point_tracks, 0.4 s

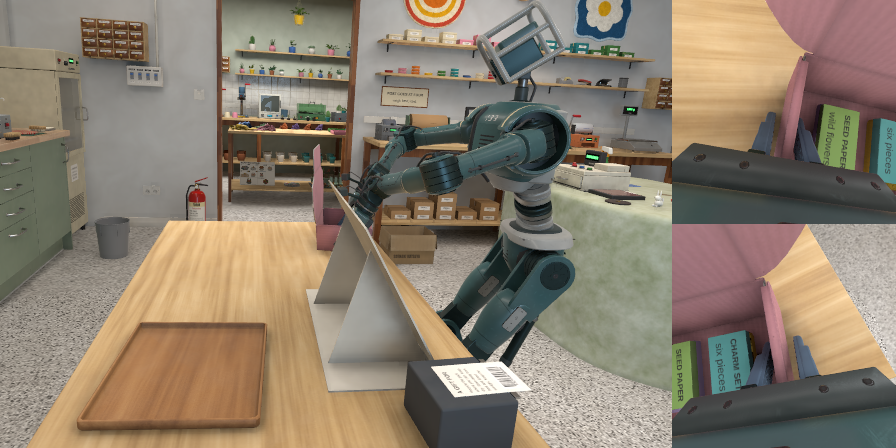R 20 -5 1716, -59 78 23, 5 -25 97, 27. L 8 53 1485, -59 78 23, 5 -24 97, 25. Base. Camera 1244, 5 -97 -24
0: (361.8, 193.8, 1.688)
1: (340.4, 223.2, 1.693)
2: (341.0, 219.8, 1.739)
10: (361.9, 209.1, 1.458)
11: (338.0, 238.8, 1.507)
12: (337.3, 243.0, 1.464)
base: (0.000, 0.000, 0.000)

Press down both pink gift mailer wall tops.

0: (364.3, 191.8, 1.686)
1: (342.9, 221.2, 1.689)
2: (343.4, 217.7, 1.737)
10: (364.9, 206.9, 1.456)
11: (341.0, 236.5, 1.508)
12: (340.3, 241.1, 1.459)
